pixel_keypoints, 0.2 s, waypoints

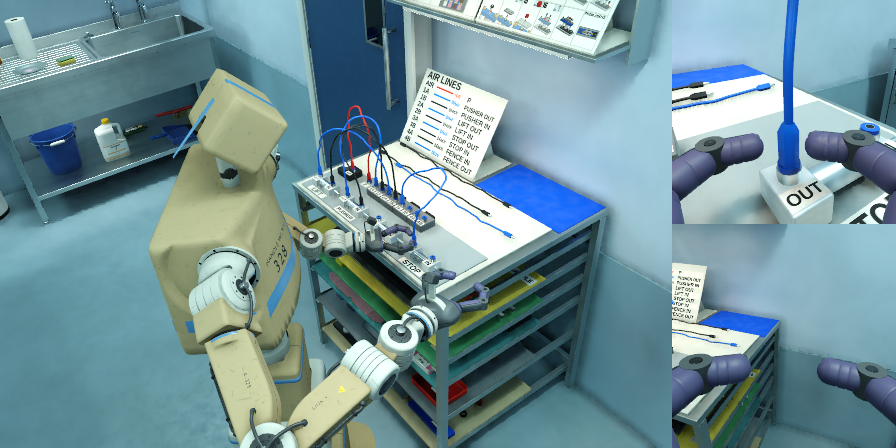R 254 106 1158, 65 -43 63, 76 31 -57, 40, tips 0 -28 130, 0 28 131. L 232 41 1766, 100 -7 -2, 3 58 -81, 24, tips 0 21 130, 0 -20 130. Base. Camera 1157, -10 -81 -58

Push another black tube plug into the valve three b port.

R594627500616573499641587501t500501500i500500500 L533521504574525495573508499t500501500i500500500 B500500500
